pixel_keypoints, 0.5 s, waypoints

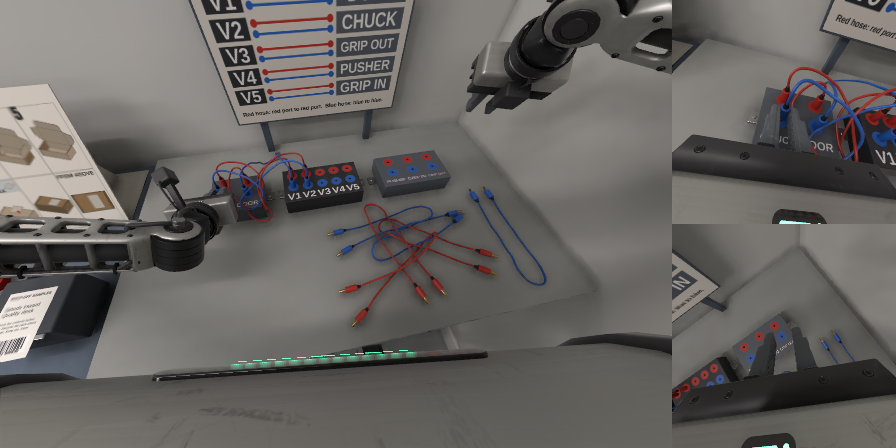R 274 -224 422, 12 -3 99, 98 17 -11, 24. L -265 -69 507, -18 -48 86, 98 -17 11, 12. Base. Head -3 57. Camera 462, 0 -54 -84

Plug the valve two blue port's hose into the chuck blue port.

R690256501 L368496528389459521381461524 B500500500 E500499
